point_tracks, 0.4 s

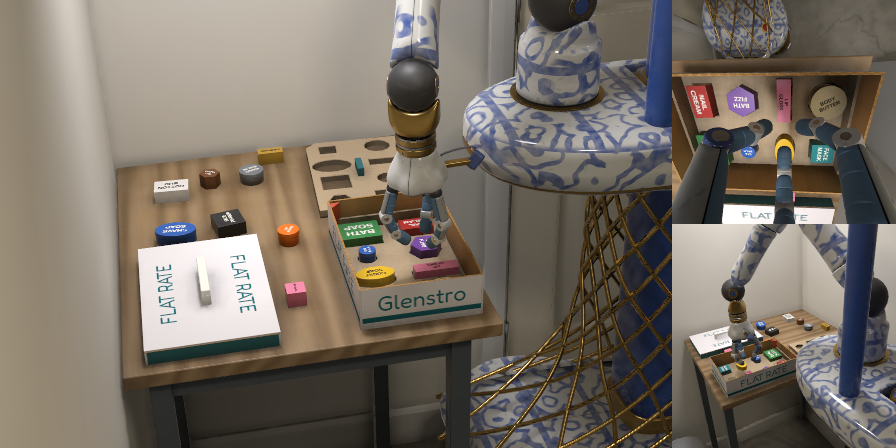R 130 15 1716, 8 84 54, -35 53 -77, 31, tips 0 -24 147, 21 12 147, -20 12 146. Base. Camera 959, -5 -87 -50
0: (416.1, 164.8, 1.651)
1: (424.4, 223.6, 1.736)
2: (414.7, 241.6, 1.696)
3: (0.000, -0.024, 0.147)
4: (0.021, 0.012, 0.147)
5: (-0.020, 0.012, 0.146)
base: (0.000, 0.000, 0.000)

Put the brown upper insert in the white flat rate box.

0: (413.0, 157.4, 1.658)
1: (422.4, 216.2, 1.743)
2: (411.3, 234.2, 1.703)
3: (0.000, -0.025, 0.146)
4: (0.021, 0.013, 0.146)
5: (-0.021, 0.012, 0.147)
